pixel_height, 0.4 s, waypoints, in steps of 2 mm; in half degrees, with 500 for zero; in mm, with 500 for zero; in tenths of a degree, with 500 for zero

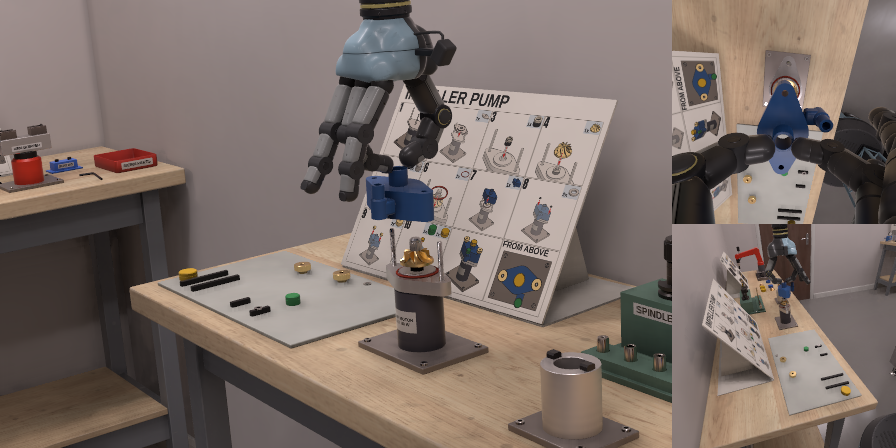R 51 260 1303, 0 100 1, -80 0 -60, 15, tips 0 -21 159, 30 94 176, 0 17 161, -30 103 173. Base. Camera 1334, -2 24 97, 100 8 0

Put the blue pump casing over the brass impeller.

R411177532499505500485t500509495i500500500m500487492r500506496 B500500500
